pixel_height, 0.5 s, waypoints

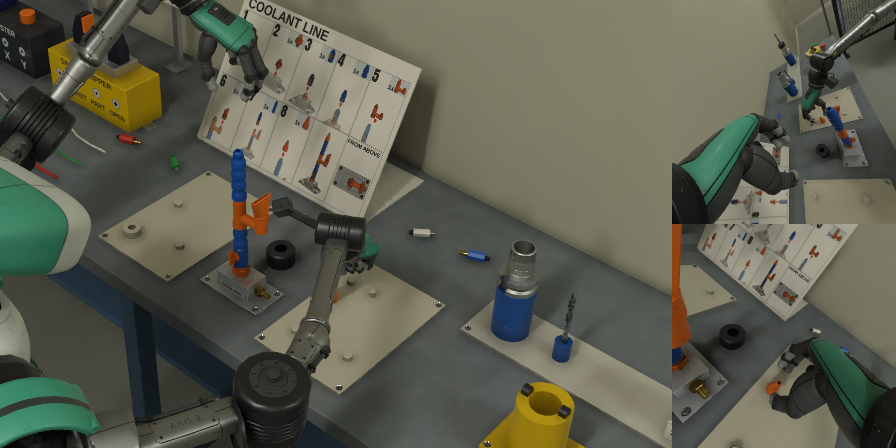R 30 1192 1380, -19 98 9, 41 0 91, 39, tips 15 20 124, 24 74 125, 6 74 125, -10 40 66, -22 39 59. L -139 928 1522, 1 100 -2, -95 1 32, 43, tips 15 -18 125, 24 -76 126, 6 -75 125, -10 -40 66, -22 -39 60. Camera 1249, 2 62 79, 100 -3 0

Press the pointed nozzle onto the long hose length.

R331282041500499500499t500500500i500500500m500500500r500500500l500499499 L225076292502506501500t500500499i500500500m500500500l500500500
